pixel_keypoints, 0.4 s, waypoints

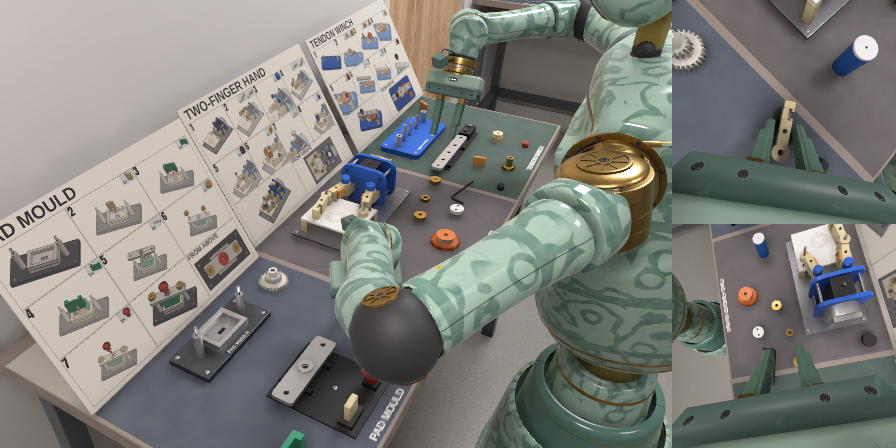R 229 -199 1279, -21 96 19, -88 -27 40, 30. L 43 133 1045, -3 47 88, 100 -4 6, 26. Base. Camera 1539, 0 -81 -58

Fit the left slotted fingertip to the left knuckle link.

R620276500 L530561492530603492519604493
